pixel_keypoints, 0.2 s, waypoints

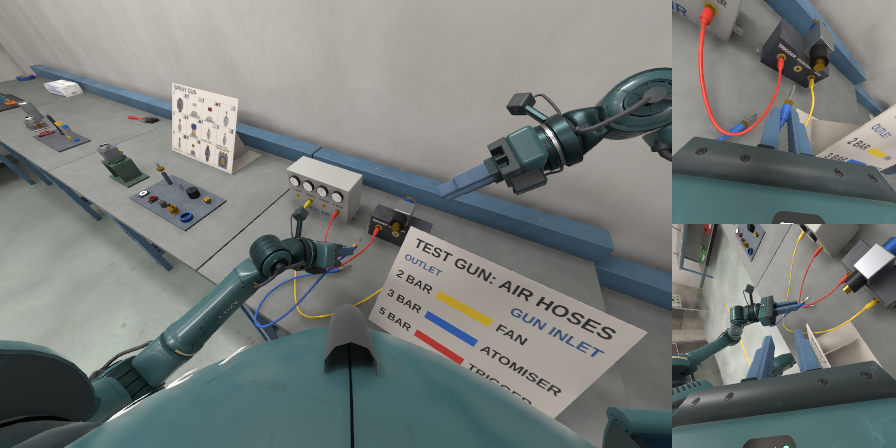R 191 -55 379, -71 37 60, 65 2 76, 29. L 24 67 563, 69 4 72, 72 5 -69, 12. Base. Head 3 47. Camera 573, 0 -68 -73

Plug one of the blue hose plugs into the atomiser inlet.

R699390500 L491538532526532542520532525 B500500500 E500500
